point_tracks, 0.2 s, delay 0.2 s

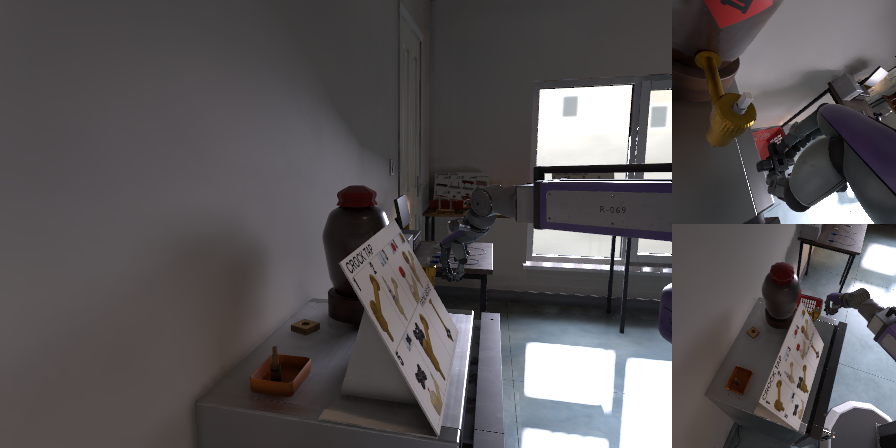R 298 129 1242, 2 99 17, -40 -15 91, 21, tips 16 30 121, 22 66 122, 7 67 122, -8 28 69, -16 30 59. Base. Camera 1324, -2 -99 -16
0: (452.5, 227.3, 1.222)
1: (456.7, 275.5, 1.223)
2: (446.8, 271.7, 1.261)
3: (0.016, 0.030, 0.121)
4: (0.022, 0.066, 0.122)
5: (0.007, 0.067, 0.122)
6: (-0.008, 0.028, 0.069)
7: (-0.016, 0.030, 0.059)
base: (0.000, 0.000, 0.000)

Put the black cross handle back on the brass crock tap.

0: (436.0, 198.5, 1.193)
1: (438.6, 247.3, 1.201)
2: (431.6, 245.3, 1.225)
3: (0.017, 0.048, 0.115)
4: (0.022, 0.057, 0.120)
5: (0.006, 0.057, 0.119)
6: (-0.008, 0.028, 0.065)
7: (-0.016, 0.031, 0.058)
